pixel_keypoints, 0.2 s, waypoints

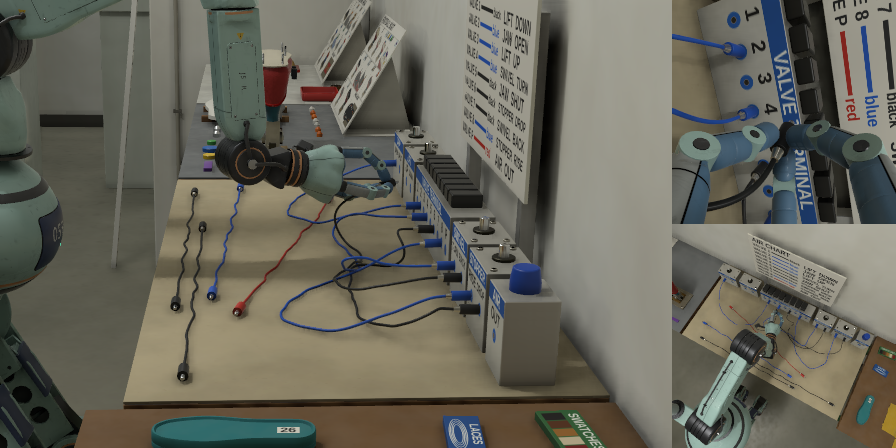R 77 -68 1868, 89 14 43, 44 -49 -75, 8, tips 0 -13 145, 9 6 144, -11 7 145. Base. Camera 1344, 2 -96 -28

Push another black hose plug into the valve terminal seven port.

R482432489547457482552450484t502513493i482488486m516492490 B500500500
